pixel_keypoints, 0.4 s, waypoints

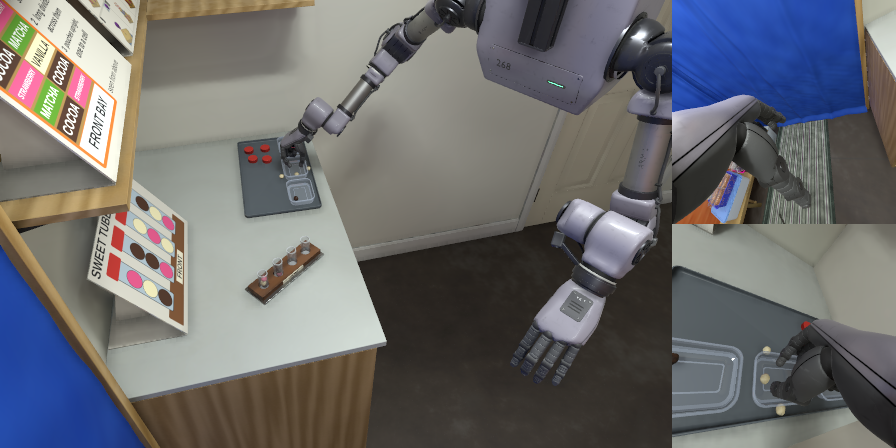R -140 -208 1630, 10 74 67, -96 -12 27, 12, tips 15 27 125, 22 65 126, 5 43 74, -11 40 66, -27 38 59. L 354 209 828, 0 72 70, 72 -48 50, 96, tips 15 12 123, 26 -105 124, 5 -106 125, -16 -106 122, -40 -102 103. Base. Camera 1040, 0 -72 -70

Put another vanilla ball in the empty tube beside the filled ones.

R453364502465410501453409503t500499500i500500500m500500500r500500500l500500500 L723616500 B500500500
